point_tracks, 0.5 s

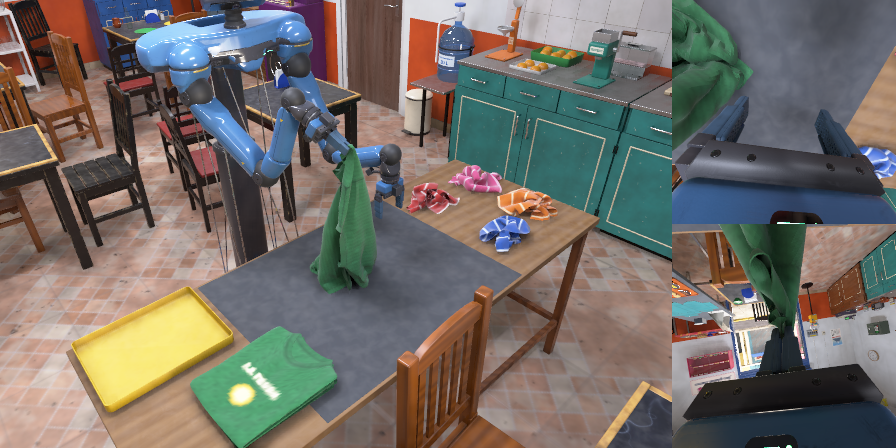R 29 -223 1502, 72 68 -15, 59 -48 65, 5. L 195 -53 1863, 3 83 56, 76 -38 52, 94. Base. Camera 1981, -3 -83 -56
0: (316.1, 121.4, 1.520)
1: (342.4, 149.4, 1.494)
2: (347.3, 146.1, 1.510)
10: (388.9, 179.8, 1.796)
11: (398.9, 202.8, 1.892)
12: (377.0, 214.3, 1.833)
base: (0.000, 0.000, 0.000)

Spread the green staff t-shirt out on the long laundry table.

0: (311.6, 85.3, 1.469)
1: (342.1, 107.6, 1.431)
2: (346.8, 104.8, 1.447)
10: (388.9, 179.9, 1.796)
11: (398.9, 202.9, 1.892)
12: (377.0, 214.3, 1.833)
